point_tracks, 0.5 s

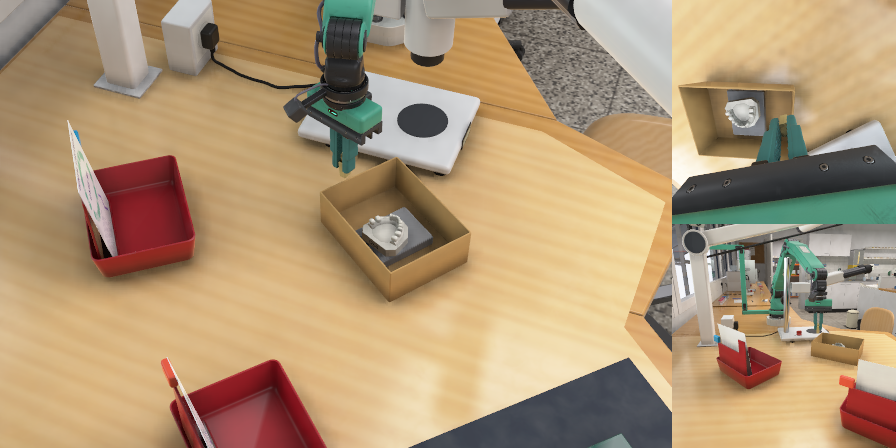R 12 -97 1447, 0 73 69, -73 -47 50, 10. Camera 2024, -1 -67 -74
0: (343.3, 96.7, 1.365)
1: (350.1, 164.6, 1.440)
2: (335.7, 156.1, 1.455)

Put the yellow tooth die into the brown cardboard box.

0: (369.0, 109.6, 1.387)
1: (374.2, 174.9, 1.463)
2: (360.3, 167.6, 1.476)
